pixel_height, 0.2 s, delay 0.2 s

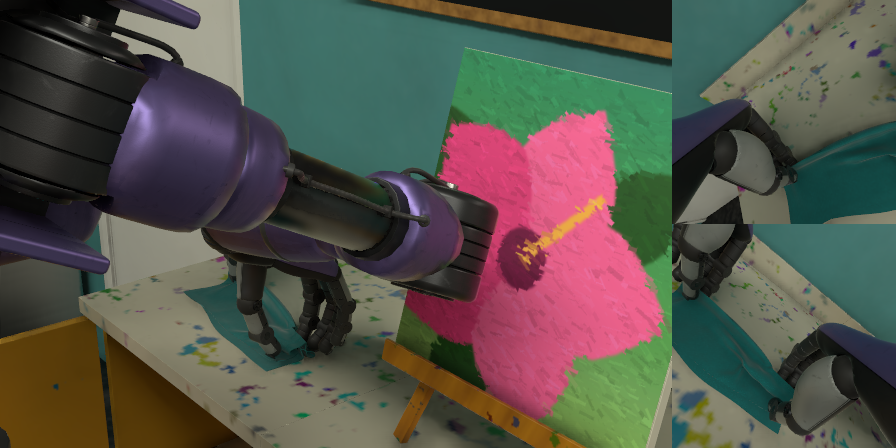R -92 799 1582, 1 100 1, 81 -2 59, 38, tips 28 55 214, 36 116 217, 7 121 218, -22 122 213, -48 126 191. L -181 783 1843, -16 98 -12, -79 -20 -58, 0, tips 26 -68 218, 37 -91 221, 7 -87 219, -22 -88 213, -48 -91 191. Camera 824, -1 36 93, 100 2 0

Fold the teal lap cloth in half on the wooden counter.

R287339025500500500505t499493502i501500501m500496502r500492500l500491500 L243267041t502484495i499511497m500503498
